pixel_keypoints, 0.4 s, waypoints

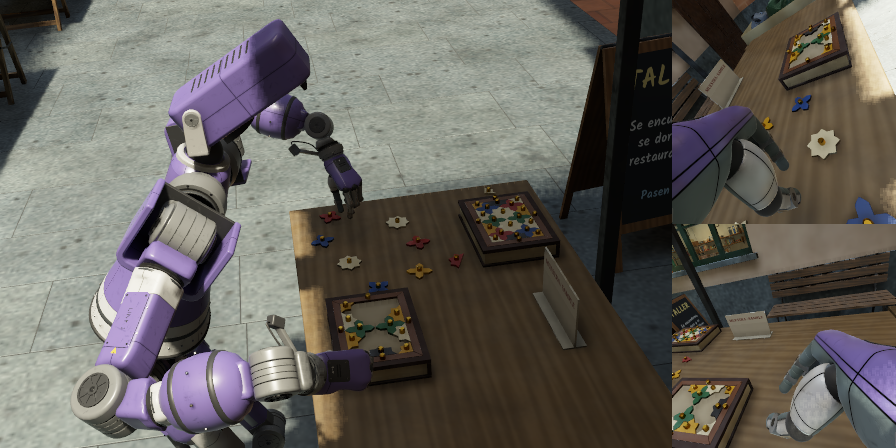R 21 242 1393, 4 24 97, 100 -9 -2, 15, tips 15 26 124, 15 68 125, 6 44 74, -10 40 66. L 23 -33 2068, 9 85 51, -57 -38 73, 13, tips 15 -27 124, 15 -66 126, 7 -44 74, -10 -40 66. Base. Camera 1135, -9 -85 -51

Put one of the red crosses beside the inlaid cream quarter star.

R509703500500713500524710500t500500500i500500500m500500500r500500500 L488405567489460566495469564t500500500i499499500m500500500r500500500 B500500500
